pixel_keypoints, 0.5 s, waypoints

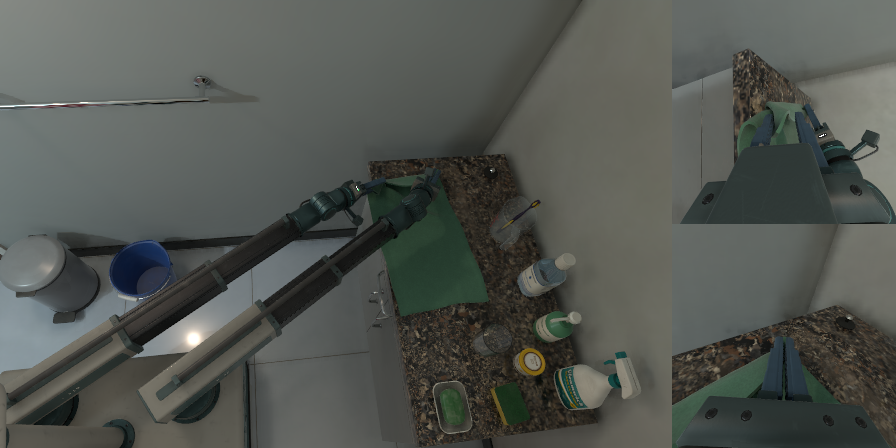R 332 -170 1407, 45 -52 73, 87 45 -22, 3. L 135 -127 1359, 72 -32 61, 45 -45 -77, 32. Camera 2075, 7 -44 -90

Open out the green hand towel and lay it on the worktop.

R595441507603415506606417508 L501464482533437474525452482
